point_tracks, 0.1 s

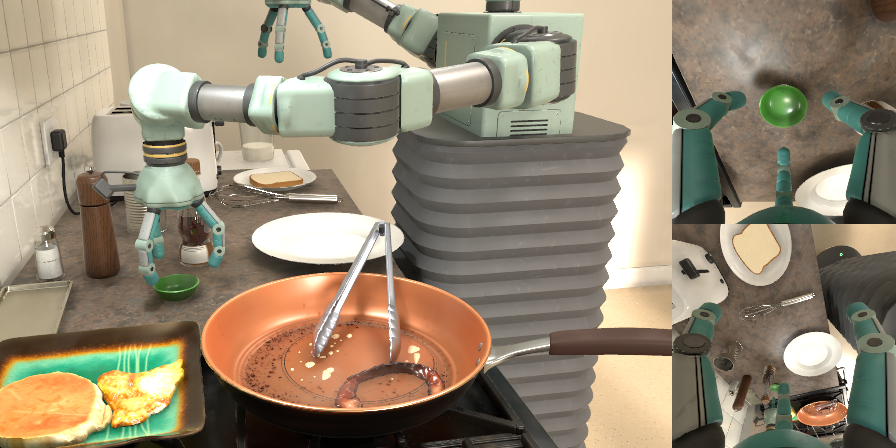R -96 -353 1355, 1 95 31, 76 20 -62, 142, tips 0 -82 147, 71 41 147, -71 41 147. L -237 54 967, 0 95 32, -63 -24 74, 95, tips 0 56 147, 48 -28 147, -48 -28 147. Camera 414, 0 -95 -32
0: (287.0, -9.5, 1.318)
1: (261.6, 50.7, 1.406)
2: (317.9, 53.8, 1.305)
3: (0.000, -0.082, 0.147)
4: (0.071, 0.041, 0.147)
5: (-0.071, 0.041, 0.147)
10: (166.9, 181.1, 0.929)
11: (157.0, 249.3, 1.010)
12: (192.4, 271.6, 0.925)
13: (0.000, 0.056, 0.147)
14: (0.048, -0.028, 0.147)
15: (-0.048, -0.028, 0.147)

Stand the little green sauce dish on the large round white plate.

0: (287.2, -9.4, 1.318)
1: (261.7, 50.8, 1.406)
2: (318.0, 53.8, 1.305)
10: (168.5, 196.2, 0.935)
11: (158.5, 262.7, 1.016)
12: (194.1, 286.3, 0.930)
14: (0.048, -0.028, 0.146)
15: (-0.048, -0.028, 0.146)
